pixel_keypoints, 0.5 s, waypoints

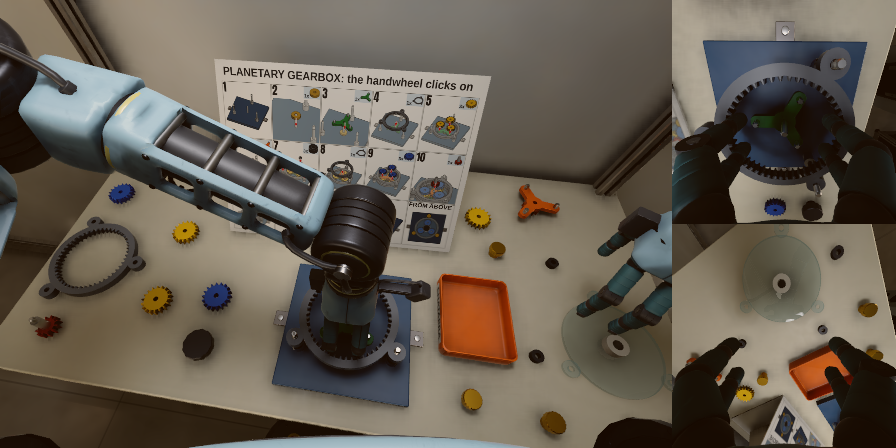R 367 81 434, 0 56 83, -61 66 -45, 92, tips 19 -54 131, 19 55 131, -19 55 131, -19 -54 131. L 19 132 479, 1 56 83, -15 82 -55, 77, tips 18 47 131, 19 -46 131, -19 -46 132, -19 48 131. Base. Head -1 56. Camera 540, 0 -56 -83

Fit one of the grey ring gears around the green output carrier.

R852517500783543502763640497t500500500i500500500m500500500r500500500 L513590531505707505517578541t500516497i500480495m500481496r500516496 B500500500
